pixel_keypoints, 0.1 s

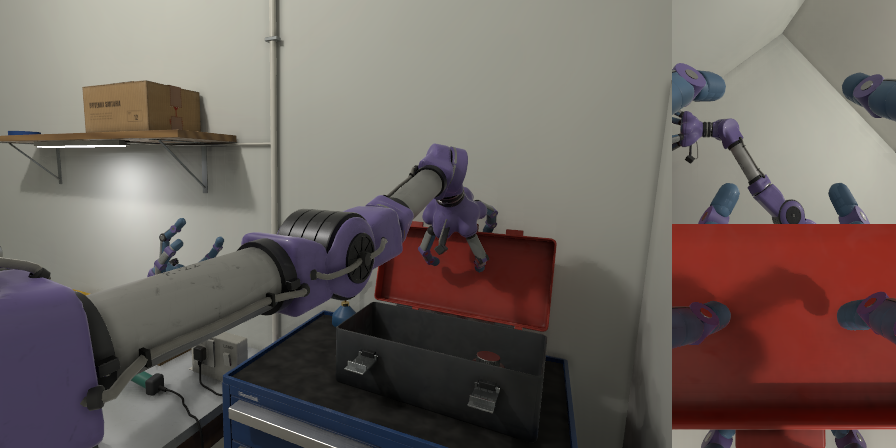R 304 51 979, 35 60 72, -36 -63 69, 125, tips 0 -73 179, 72 0 179, 0 72 179, -72 0 179. L -348 51 1025, 61 -76 -23, -71 -65 26, 136, tips 0 77 179, 78 0 179, 0 -78 179, -78 0 179. Camera 1433, 1 -99 -15

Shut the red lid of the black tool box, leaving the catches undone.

R615484487640566477604506490t500500500i500500501m500500500r500500501 L339579500346500499382557501i501500500m500500499r500500500
